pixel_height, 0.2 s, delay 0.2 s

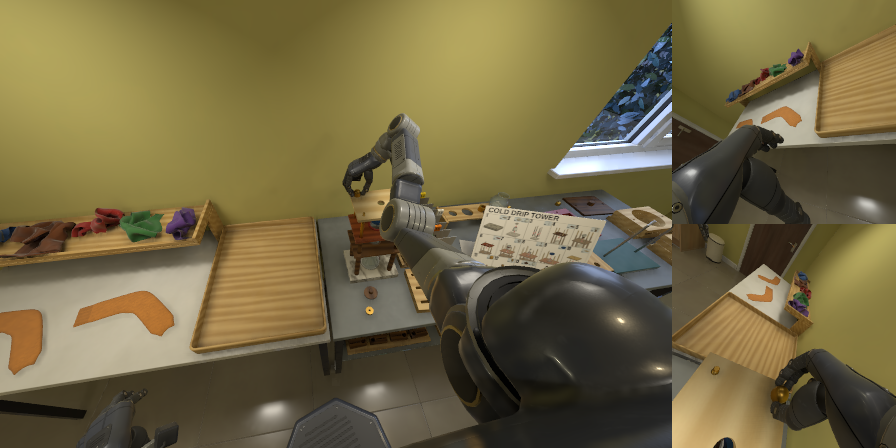R 74 474 614, 0 100 0, -100 0 3, 21, tips 15 29 125, 24 65 126, 6 66 126, -10 40 66, -21 39 60. L -383 607 28, -9 99 10, 67 13 -73, 96, tips 15 12 123, 21 -106 124, 4 -106 125, -13 -107 122, -28 -104 102. Base. Head -26 46. Camera 861, 0 72 70, 100 0 0

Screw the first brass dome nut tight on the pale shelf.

R357191386500550500480t501517495i498491497m500492497r500500497l501500497 L147421254 B500500500 E500500
